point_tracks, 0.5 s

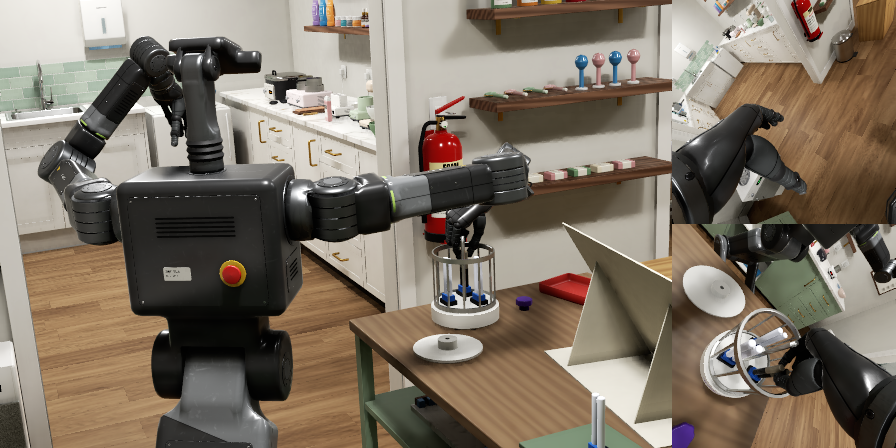R 286 63 2050, -2 90 43, -93 15 -35, 2, tips 15 35 124, 15 60 126, 6 44 74, -10 40 66, -22 39 60. L -354 -202 2132, 7 97 25, -19 26 -95, 96, tips 15 12 123, 21 -106 124, 4 -106 125, -13 -107 122, -28 -104 102. Base. Camera 1625, -7 -97 -25
0: (467.6, 202.4, 1.998)
1: (467.6, 250.7, 2.053)
2: (459.0, 252.2, 2.046)
3: (0.015, 0.035, 0.124)
4: (0.015, 0.060, 0.126)
5: (0.006, 0.044, 0.074)
6: (-0.010, 0.040, 0.066)
7: (-0.022, 0.039, 0.060)
10: (176.7, 84.1, 2.102)
11: (173.6, 140.4, 2.077)
12: (190.7, 131.8, 2.187)
13: (0.015, 0.012, 0.123)
14: (0.021, -0.106, 0.124)
15: (0.004, -0.106, 0.125)
16: (-0.013, -0.107, 0.122)
17: (-0.028, -0.104, 0.102)
base: (0.000, 0.000, 0.000)

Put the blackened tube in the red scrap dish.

0: (466.9, 186.5, 1.988)
1: (466.6, 235.5, 2.043)
2: (458.5, 236.9, 2.036)
3: (0.016, 0.046, 0.120)
4: (0.018, 0.047, 0.121)
5: (0.006, 0.044, 0.069)
6: (-0.010, 0.040, 0.061)
7: (-0.020, 0.040, 0.055)
10: (176.7, 84.1, 2.102)
11: (173.7, 140.4, 2.077)
12: (190.8, 131.8, 2.187)
